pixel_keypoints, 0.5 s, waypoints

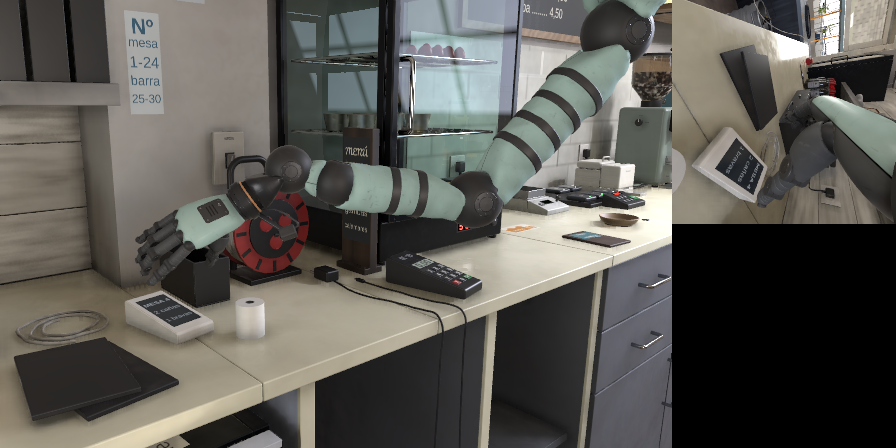R -250 70 928, -55 64 54, -62 11 -77, 96, tips 15 -12 123, 26 105 124, 5 106 125, -16 106 122, -40 102 103. Base. Camera 386, 1 -98 -21

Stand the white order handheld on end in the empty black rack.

R374519523370577521312598523t500500500r500500500 B500500500
